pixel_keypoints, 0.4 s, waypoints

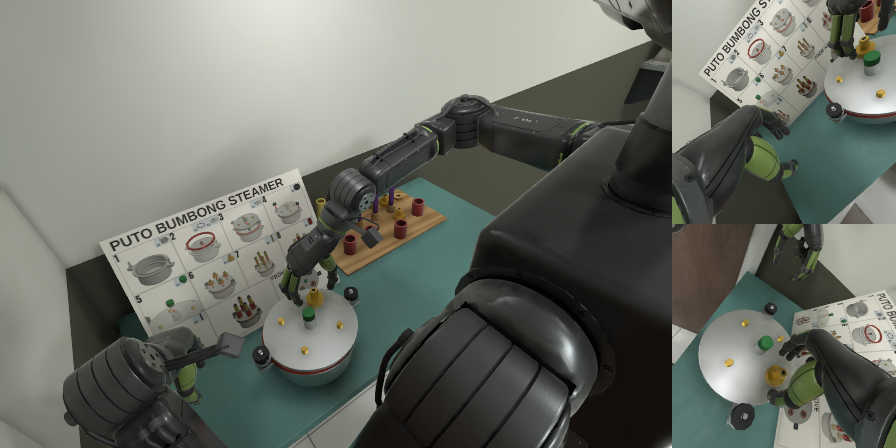R -45 135 682, 6 79 62, -90 31 -30, 56, tips 15 10 124, 24 82 126, 6 82 125, -10 40 66, -21 39 59. L -217 239 521, 5 78 62, 35 57 -75, 41, tips 15 -19 124, 23 -75 125, 6 -75 125, -10 -40 66, -22 -39 60. Base. Camera 1470, -6 -78 -62

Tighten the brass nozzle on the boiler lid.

R471535502492592500462610505t500505499i500496499m500496499r500501499l500500500 L331662500360760496358702503t500500500i500501500m500500500r500500500l500500500 B500500500
